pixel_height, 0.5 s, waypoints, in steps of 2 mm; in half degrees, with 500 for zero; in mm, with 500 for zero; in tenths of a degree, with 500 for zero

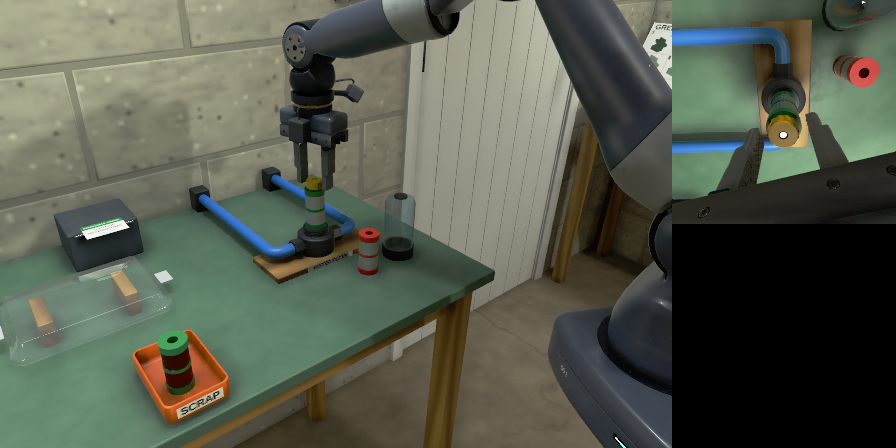R -39 353 841, 0 100 0, 79 0 -61, 45. Base. Camera 1305, 0 47 89, 100 1 0

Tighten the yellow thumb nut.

R314178476500434500455 B500500500
